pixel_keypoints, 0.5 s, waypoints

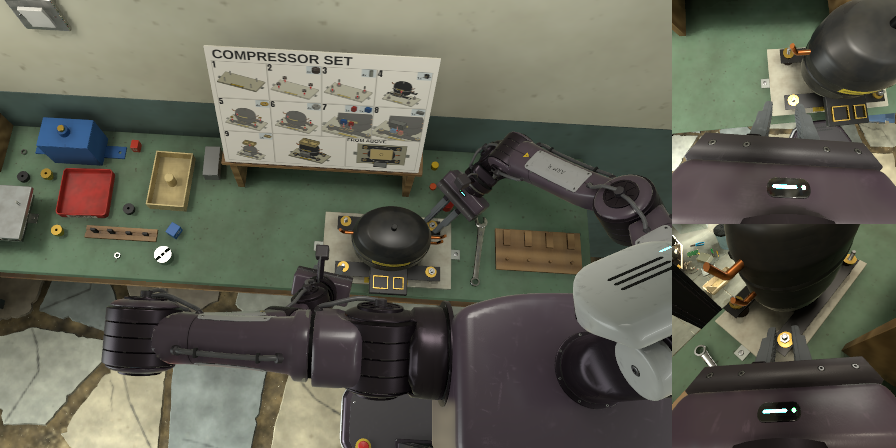R 225 -2 1353, -59 65 49, -62 -75 24, 21. L -14 96 1244, 13 -26 96, 97 21 -8, 32. Base. Camera 1339, 0 -32 -95

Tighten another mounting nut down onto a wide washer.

R633445500599502502593492498 L483598500 B500500500
